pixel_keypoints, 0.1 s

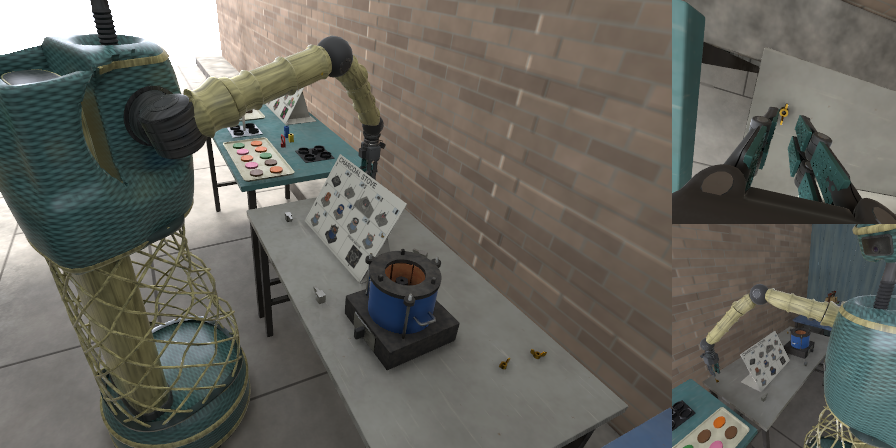R 141 -210 1811, -4 84 54, 42 50 -75, 24. Base. Camera 892, 3 -84 -54

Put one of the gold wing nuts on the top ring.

R533390501529425501533431501 B500500500
